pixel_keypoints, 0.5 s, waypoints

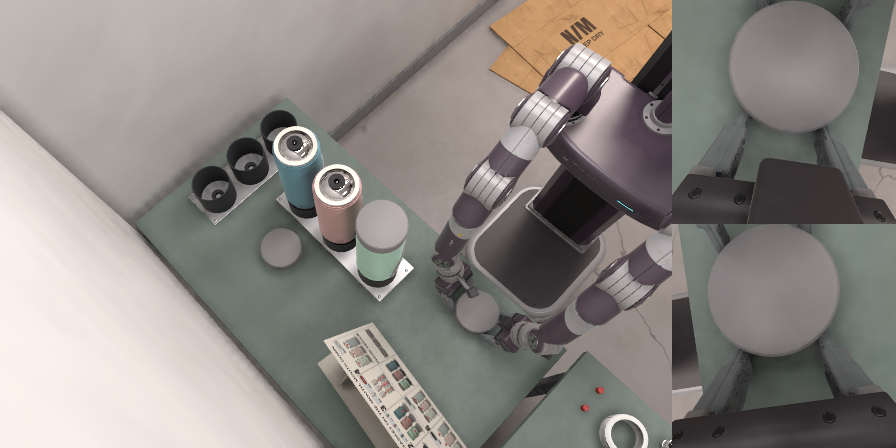R 349 202 1571, 32 59 74, -71 67 -22, 72. L 441 288 1535, -26 4 96, 70 -68 22, 72. Base. Camera 1574, -4 -35 -94

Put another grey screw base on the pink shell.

R615572496633590495613621496 L681660497665635497646667498 B500500500
